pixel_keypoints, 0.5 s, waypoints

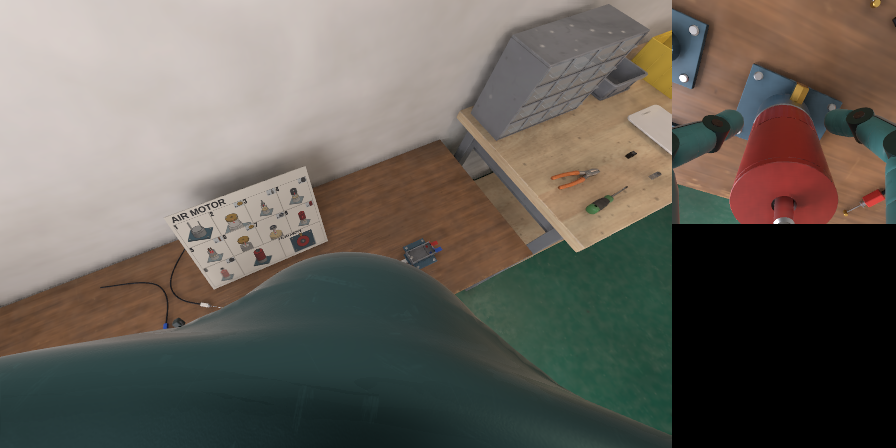R -338 363 814, 1 44 90, 95 -29 13, 71, tips 0 -44 152, 38 22 153, -38 22 152. Base. Camera 957, 0 -44 -90

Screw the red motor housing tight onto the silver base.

R364683500369710485394663514t500499500i501500500m500500500 B500500500
